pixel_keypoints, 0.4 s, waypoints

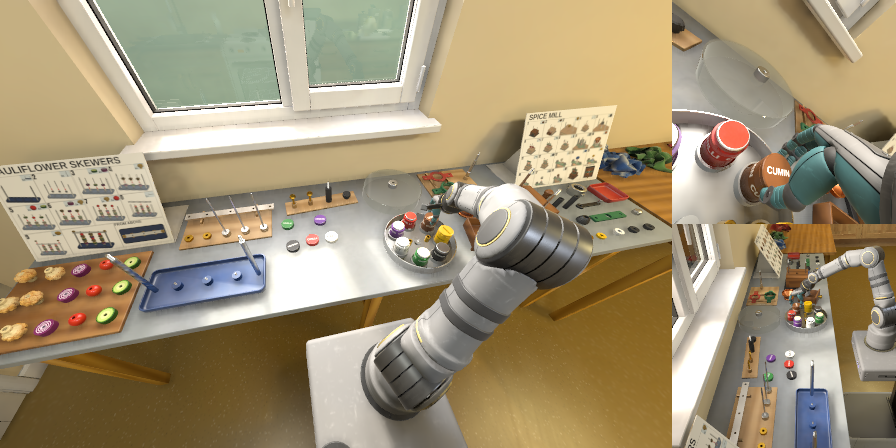R 331 -25 772, 0 66 75, 23 -73 64, 38, tips 12 12 104, 18 63 105, 3 62 105. Base. Camera 636, 0 -66 -75

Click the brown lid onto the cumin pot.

R607449503594500498594478507t500499500i500501500m500501500
